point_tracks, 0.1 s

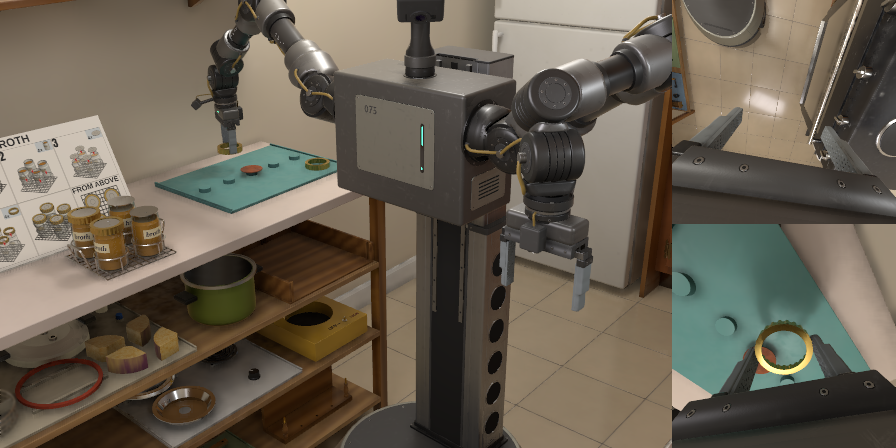R -315 -232 2388, 4 92 40, -36 -36 86, 72. L 307 97 1204, 4 92 39, 70 26 -67, 110. Base. Camera 801, -4 -92 -39
0: (225.0, 105.2, 2.340)
1: (232.7, 149.0, 2.348)
2: (224.9, 140.5, 2.427)
10: (546.3, 213.4, 1.157)
11: (580.2, 301.7, 1.161)
12: (504.3, 274.6, 1.247)
base: (0.000, 0.000, 0.000)

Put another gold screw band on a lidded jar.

0: (214.7, 107.6, 2.288)
1: (224.1, 151.4, 2.303)
2: (213.3, 144.8, 2.366)
10: (546.4, 213.5, 1.157)
11: (580.2, 301.7, 1.161)
12: (504.3, 274.6, 1.248)
